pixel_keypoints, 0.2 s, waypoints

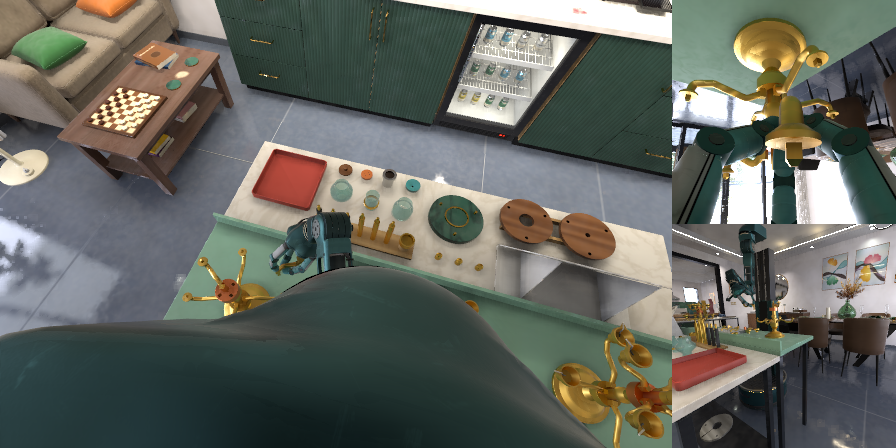R -135 110 761, -55 64 54, 1 65 -76, 9, tips 0 -7 153, 8 5 154, -18 11 153. Base. Camera 1719, 0 -46 -89

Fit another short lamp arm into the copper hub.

R462517497441557490441565499t500504498i496498498m501499500 B500500500
